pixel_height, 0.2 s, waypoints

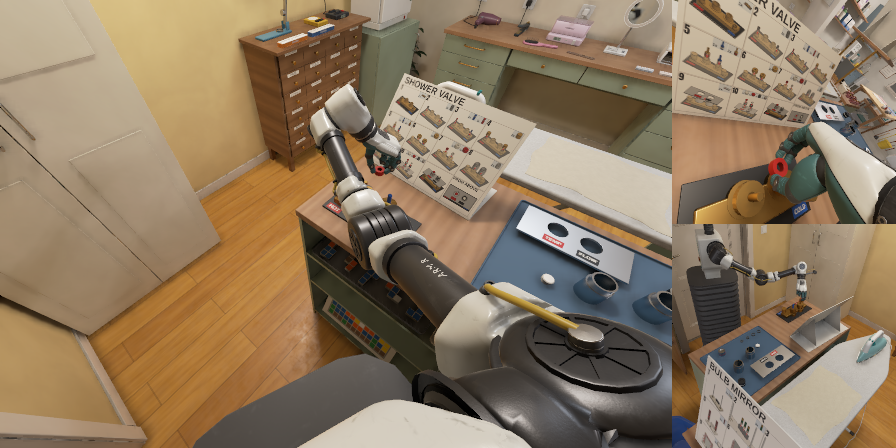R 125 496 607, 0 100 -1, 99 0 16, 20, tips 16 29 124, 24 65 125, 7 63 125, -10 43 55, -22 42 51. Base. Head -25 50. Camera 643, 0 77 63, 100 0 0

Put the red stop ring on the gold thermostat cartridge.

R375168148501482500485t500517495i499493498m499491497r500500500l500500500 B500500500 E500500
